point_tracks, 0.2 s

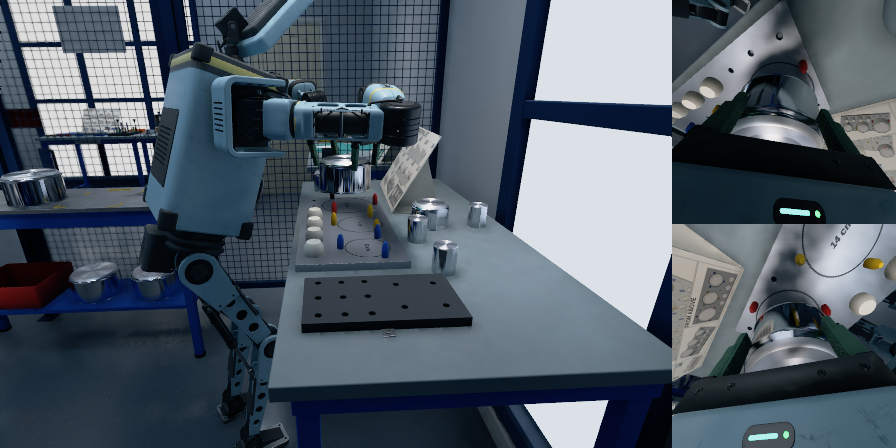R 96 -199 1208, -6 90 42, -66 28 -69, 98. L -34 -232 1316, 21 96 17, 66 -27 71, 98. Base. Camera 406, -1 -94 -34
0: (367.2, 126.8, 1.157)
1: (374.1, 160.6, 1.249)
2: (352.5, 166.4, 1.167)
10: (318.5, 125.7, 1.295)
11: (336.1, 156.8, 1.358)
12: (314.3, 161.4, 1.274)
base: (0.000, 0.000, 0.000)

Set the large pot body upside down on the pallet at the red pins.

0: (365.7, 136.1, 1.165)
1: (371.3, 168.3, 1.261)
2: (350.5, 175.1, 1.179)
10: (319.6, 133.1, 1.296)
11: (338.1, 163.3, 1.357)
12: (316.5, 168.9, 1.276)
